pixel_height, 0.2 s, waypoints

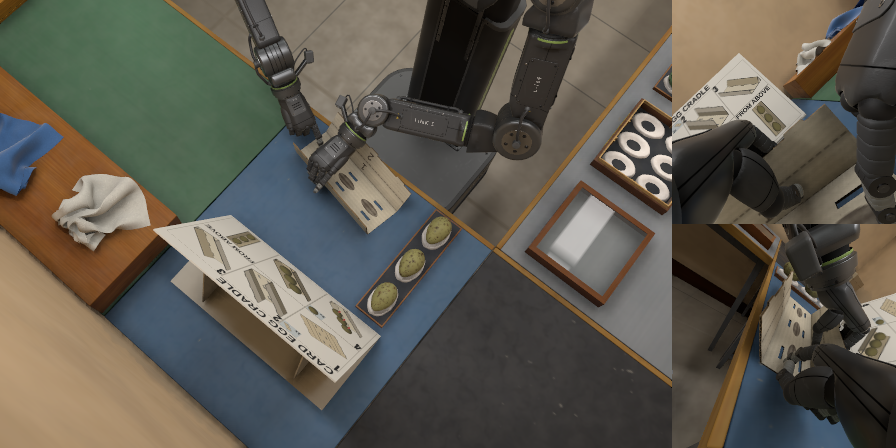R -61 1412 694, 2 100 -2, 49 -3 -87, 0, tips 28 66 79, 23 93 102, 5 34 54, -8 32 49, -18 31 46. L -39 1388 571, -30 92 -27, 68 40 61, 5, tips 14 -22 103, 17 -40 104, 3 -40 103, -11 -42 102, -23 -72 92. Base. Camera 1419, 1 95 31, 100 -1 0

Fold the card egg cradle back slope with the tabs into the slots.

R305129001502499501500t500500500i503488503m500499500r500499500l500500500 L314175030500500500506t499503500i501496500m500497500r500497500l500500500 B500500500
